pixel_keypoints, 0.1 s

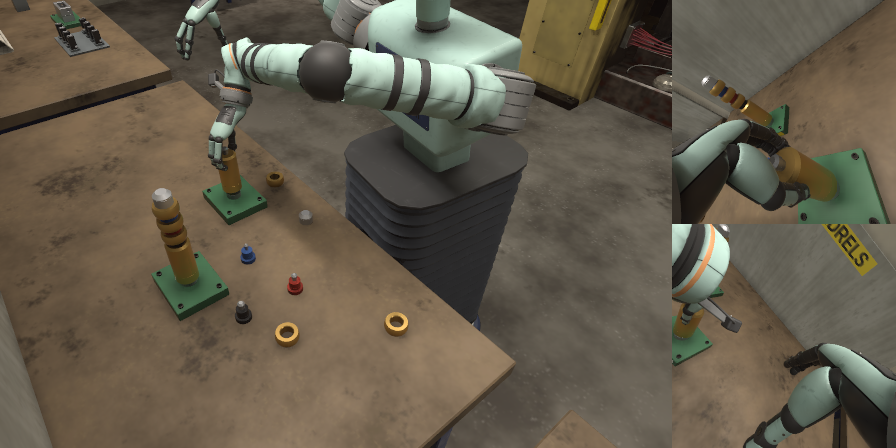R -293 -393 1064, 0 73 68, -75 45 -48, 81, tips 13 -10 103, 18 89 104, 3 89 105. L -232 -138 1006, 0 73 68, 33 -64 69, 35, tips 14 -16 104, 21 -63 105, 5 -63 105. Base. Camera 705, 0 -73 -68

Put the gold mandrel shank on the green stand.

R359155500389229500350248500 L381327501396394496387409506t503470489i497517495m499515495 B500500500
